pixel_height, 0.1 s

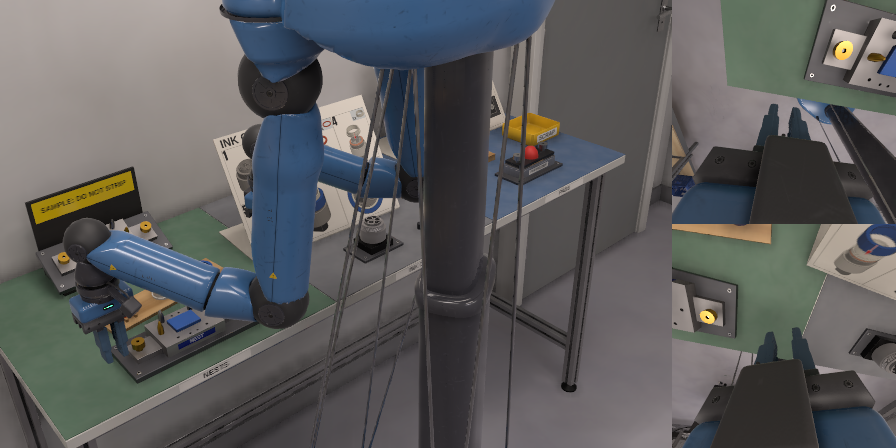R -182 850 1429, 0 100 -1, 44 1 90, 24. L -430 851 1074, 0 100 0, 78 0 63, 18. Base. Camera 968, -2 50 87, 100 5 0

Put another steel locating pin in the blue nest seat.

R286231117501491500500 L113350117 B500500500
